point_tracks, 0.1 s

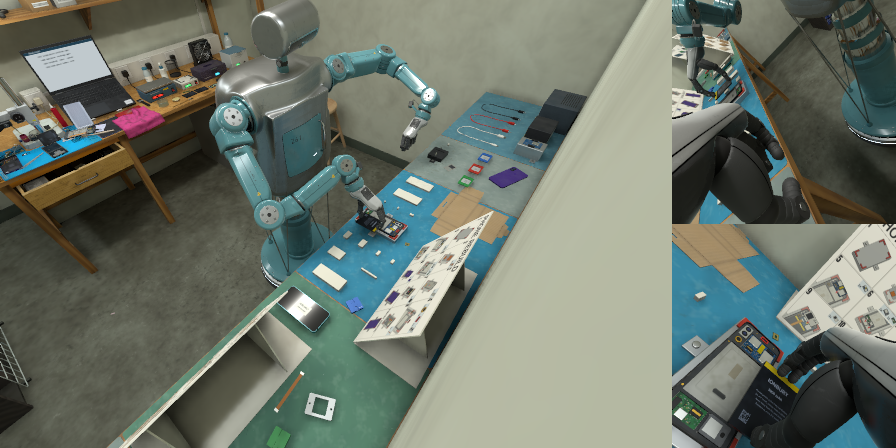R 122 -17 1083, 3 69 73, 77 44 -46, 61, tips 14 8 124, 21 83 125, 4 86 125. L 318 -333 1361, 3 68 73, 64 -58 51, 14, tips 17 -26 107, 17 -67 108, 7 -43 74. Base. Camera 846, -2 -68 -73
0: (371.1, 192.6, 0.996)
1: (360.1, 213.4, 1.101)
2: (379.0, 223.5, 1.064)
3: (0.014, 0.008, 0.124)
4: (0.021, 0.083, 0.125)
5: (0.004, 0.086, 0.125)
10: (410.6, 123.2, 1.273)
11: (408.5, 146.3, 1.369)
12: (404.5, 149.8, 1.352)
13: (0.017, -0.026, 0.107)
14: (0.017, -0.067, 0.108)
15: (0.007, -0.043, 0.074)
base: (0.000, 0.000, 0.000)

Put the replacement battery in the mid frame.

0: (378.0, 189.0, 1.013)
1: (368.2, 210.6, 1.116)
2: (383.5, 218.7, 1.085)
3: (0.015, 0.012, 0.124)
4: (0.021, 0.081, 0.125)
5: (0.004, 0.085, 0.125)
10: (410.6, 123.3, 1.273)
11: (408.5, 146.3, 1.370)
12: (404.5, 149.8, 1.352)
14: (0.017, -0.068, 0.108)
